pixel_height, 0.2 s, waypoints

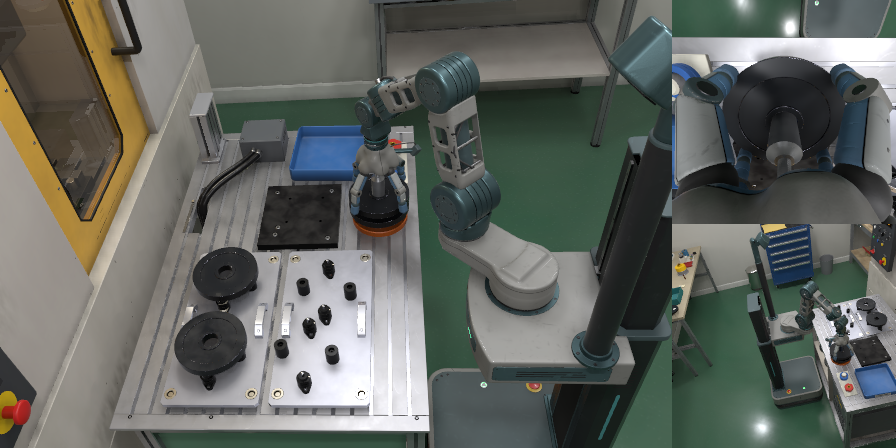R 12 1114 1235, 0 100 0, -74 0 -67, 154, tips 0 -85 158, 86 0 158, 0 88 158, -87 0 159. Base. Camera 1203, -6 70 71, 100 9 0

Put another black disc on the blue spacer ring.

R378191089501499500485t499539503i445506500m496441500r555506502 B500500500
